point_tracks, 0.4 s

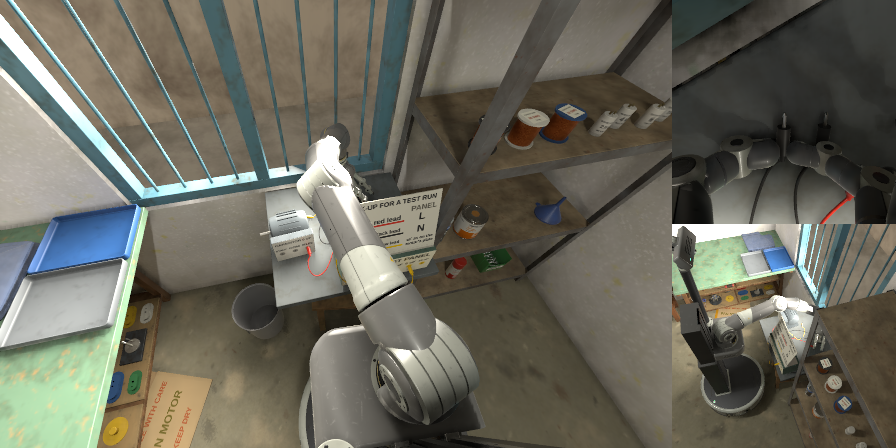R 34 -125 1152, 13 61 78, 94 17 -29, 5, tips 0 -16 157, 30 111 168, 0 12 160, -30 111 168. Base. Camera 870, 0 -58 -81
0: (339.6, 172.0, 1.059)
1: (340.1, 193.0, 1.156)
2: (345.7, 193.8, 1.149)
3: (0.000, -0.016, 0.157)
4: (0.030, 0.111, 0.168)
5: (0.000, 0.012, 0.160)
6: (-0.030, 0.111, 0.168)
base: (0.000, 0.000, 0.000)

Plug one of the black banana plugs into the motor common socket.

0: (339.7, 169.3, 1.047)
1: (340.8, 190.9, 1.144)
2: (345.4, 191.5, 1.138)
3: (0.000, -0.013, 0.156)
4: (0.030, 0.115, 0.164)
5: (0.000, 0.006, 0.157)
6: (-0.030, 0.116, 0.164)
